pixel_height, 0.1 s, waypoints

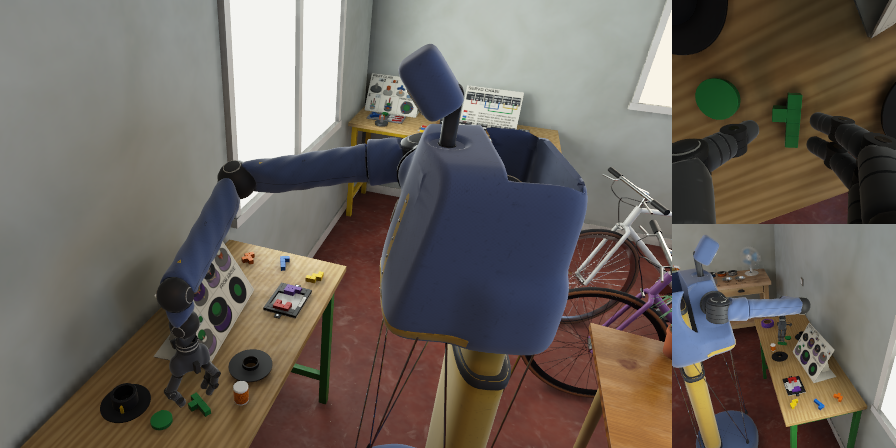R -352 1165 1004, 0 100 0, 74 0 67, 57, tips 0 -40 177, 15 39 178, -15 39 178. Base. Camera 1230, 2 50 86, 100 -5 0

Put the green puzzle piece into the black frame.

R193393062500502501499t500500500i500499500m500499500 B500500500
